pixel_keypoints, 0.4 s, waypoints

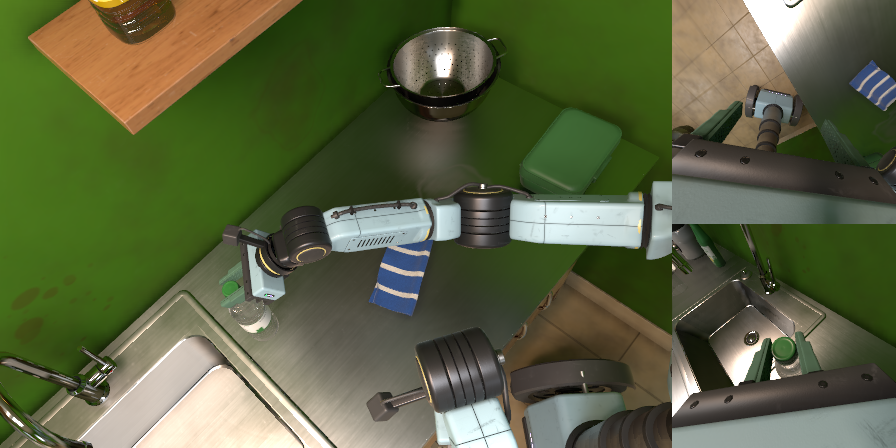R -189 118 893, -69 49 54, -18 -83 52, 31. L 152 243 677, 16 49 86, -1 -87 50, 110. Camera 1910, -16 -49 -86

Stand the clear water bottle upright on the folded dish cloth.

R434550494392605503391588485 L616743500
